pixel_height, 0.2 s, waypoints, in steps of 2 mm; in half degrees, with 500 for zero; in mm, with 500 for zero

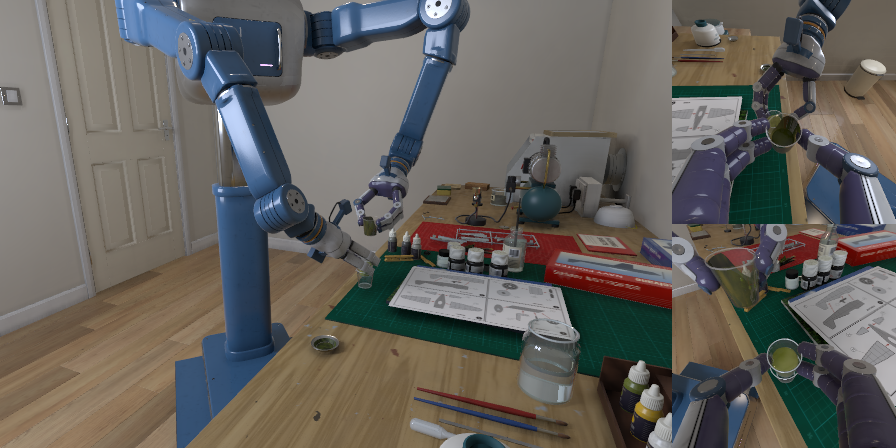R 56 288 762, 64 60 49, 61 0 -79, 26, tips 0 -21 144, 12 23 146, -12 20 146. L 79 217 827, -41 62 -67, -87 -3 50, 26, tips 0 22 145, 12 -23 146, -12 -20 145. Camera 1086, 0 26 97, 100 0 0

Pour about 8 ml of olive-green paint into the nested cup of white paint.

R362262398500500500485t500514495i500487496m500492498 L372217438493500501486t500490497i500510497m500506498
